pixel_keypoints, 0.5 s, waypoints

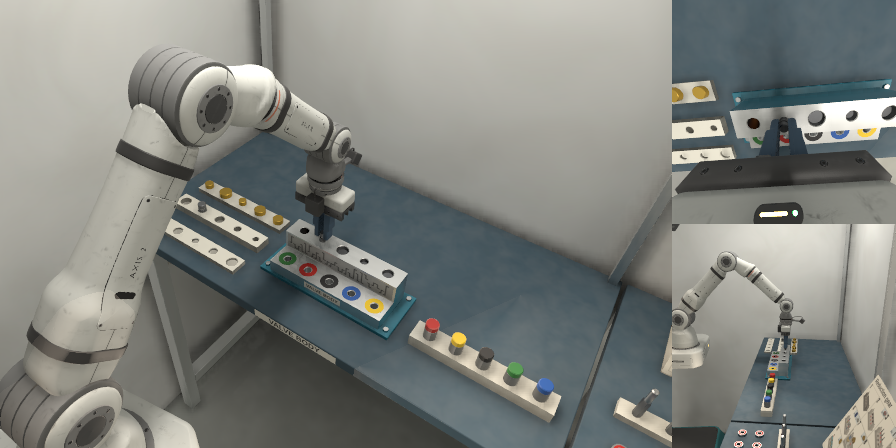R -26 15 1089, -5 74 67, 83 41 -39, 11. Base. Camera 850, 5 -74 -67

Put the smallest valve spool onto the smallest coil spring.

R488448507482512504490517509 B500500500
